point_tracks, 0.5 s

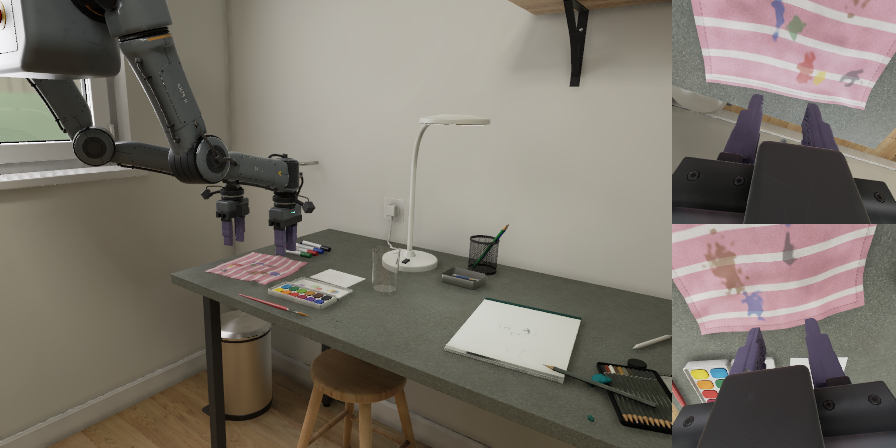R -141 70 1331, -1 97 23, 47 -20 86, 42. L -305 46 1415, -1 97 23, -47 20 -86, 41. Base. Camera 1199, 1 -97 -23
0: (284.4, 206.0, 1.303)
1: (278.7, 250.5, 1.304)
2: (291.0, 245.1, 1.357)
10: (231.6, 198.9, 1.387)
11: (226.2, 240.6, 1.389)
12: (239.7, 236.0, 1.441)
base: (0.000, 0.000, 0.000)

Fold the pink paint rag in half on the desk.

0: (286.1, 214.0, 1.302)
1: (280.2, 258.5, 1.304)
2: (292.5, 252.9, 1.357)
10: (231.3, 206.4, 1.390)
11: (226.0, 248.1, 1.391)
12: (239.3, 243.2, 1.444)
